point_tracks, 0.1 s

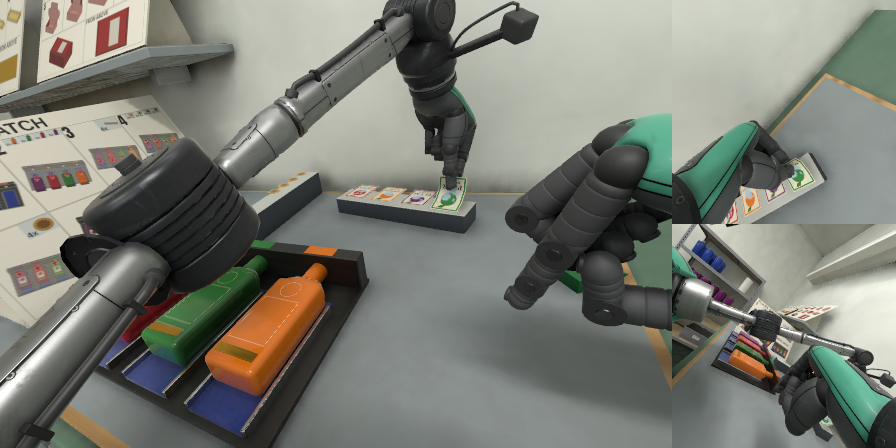R 109 38 178, -36 58 73, -70 -68 20, 0, tips 21 44 80, 18 47 124, 6 44 75, -10 40 67, -22 39 60. L 176 -67 475, 3 96 27, -64 22 -73, 0, tips 16 -40 125, 17 -51 126, 6 -43 66, -10 -41 60, -22 -40 54. Base. Head 29 7. Camera 254, -18 -88 -44
0: (868.5, 110.5, 0.090)
1: (543.4, 302.9, 0.176)
2: (514.0, 277.2, 0.180)
3: (0.021, 0.044, 0.080)
4: (0.018, 0.047, 0.124)
5: (0.006, 0.044, 0.075)
6: (-0.010, 0.040, 0.067)
7: (-0.022, 0.039, 0.060)
10: (457.7, 93.0, 0.443)
11: (449.2, 179.4, 0.468)
12: (454.1, 177.8, 0.482)
13: (0.016, -0.040, 0.125)
14: (0.017, -0.051, 0.126)
15: (0.006, -0.043, 0.066)
16: (-0.010, -0.041, 0.060)
17: (-0.022, -0.040, 0.054)
base: (0.000, 0.000, 0.000)
head: (0.499, 0.122)

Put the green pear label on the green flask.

3: (0.021, 0.045, 0.081)
4: (0.017, 0.048, 0.124)
5: (0.006, 0.043, 0.075)
10: (456.5, 87.9, 0.436)
11: (448.0, 175.7, 0.461)
12: (453.0, 174.2, 0.476)
13: (0.016, -0.047, 0.123)
14: (0.017, -0.046, 0.124)
17: (-0.021, -0.040, 0.054)
